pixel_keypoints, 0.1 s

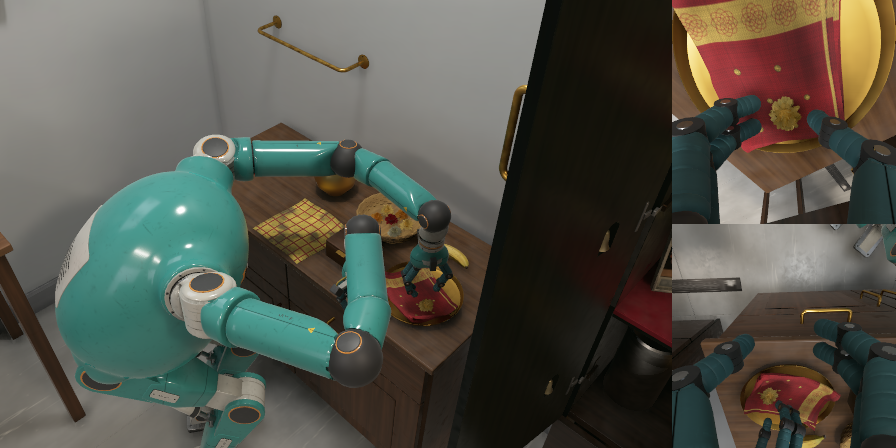R 54 191 1398, 1 74 67, -72 -46 52, 52, tips 0 -35 145, 12 34 146, -12 34 147. L 220 157 1544, 1 75 67, 99 -8 8, 40, tips 0 29 146, 12 -28 147, -12 -28 146. Base. Camera 1213, -1 -74 -67

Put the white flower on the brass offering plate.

R524570500536640499510612501t500500500i500500500m500501499 L590522503597574502574576504t500499500i500500500m500500500 B500500500
